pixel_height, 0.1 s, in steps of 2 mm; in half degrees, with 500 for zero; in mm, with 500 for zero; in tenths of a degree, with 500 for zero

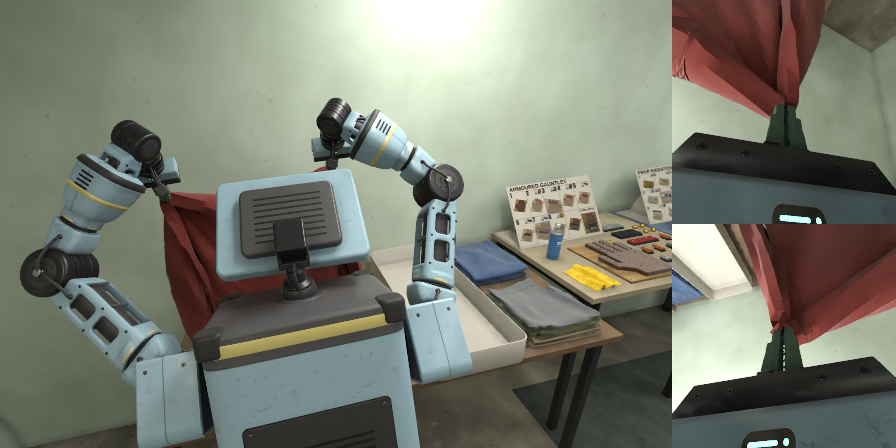R -36 238 967, -12 77 63, -98 0 -19, 4. L -486 236 830, -24 77 59, -93 0 -38, 3. Base. Camera 906, -4 40 92, 100 9 0

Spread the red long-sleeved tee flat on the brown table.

R331168334500500500499 L163195335500500500498
